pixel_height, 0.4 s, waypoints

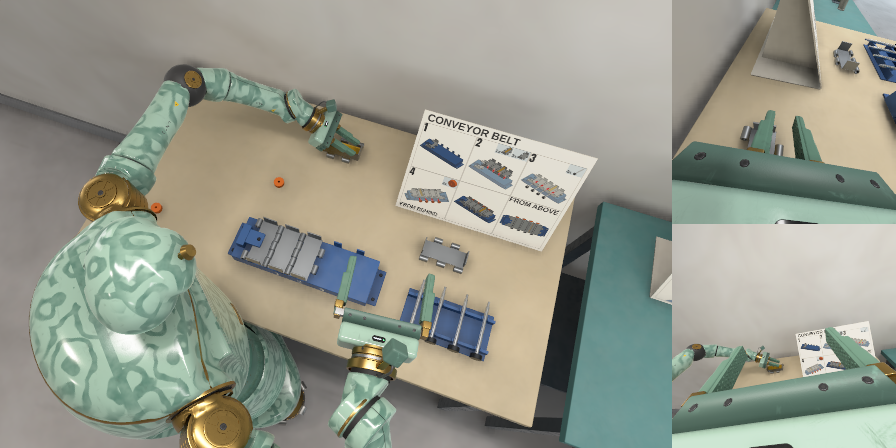R 81 685 196, 23 7 97, 97 2 -23, 110. L 44 1135 697, 80 54 -27, -34 3 -94, 26. Base. Camera 1219, 0 93 38, 100 0 0

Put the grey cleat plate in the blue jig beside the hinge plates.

L343139071501498515500 B500500500
